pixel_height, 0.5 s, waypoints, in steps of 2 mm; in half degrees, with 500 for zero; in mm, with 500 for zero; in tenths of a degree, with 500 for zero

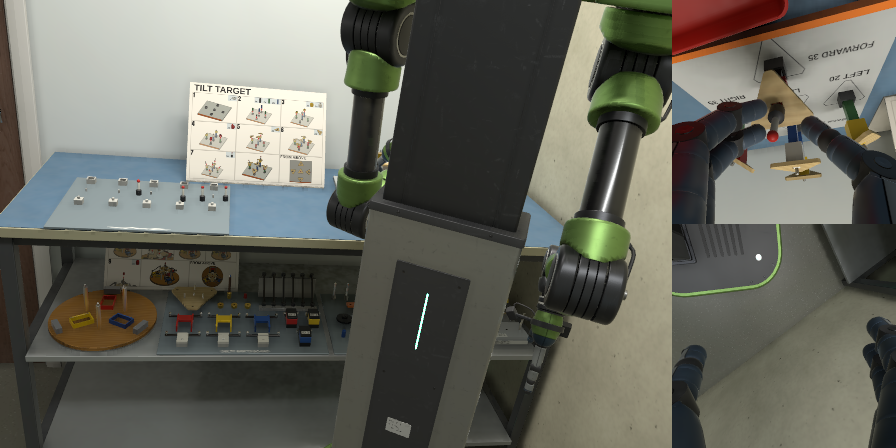R 529 751 1016, 7 98 19, 35 -21 91, 126, tips 0 -75 146, 12 74 147, -12 74 147. L 225 550 1533, 0 83 55, -98 -12 18, 27, tips 0 23 145, 12 -22 146, -12 -22 147. Base. Camera 1509, 5 42 91, 99 -12 0

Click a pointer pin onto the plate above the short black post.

R532361379500500500500i500500500m500500500 L386177480500500500499t500500500i500500500m500500500
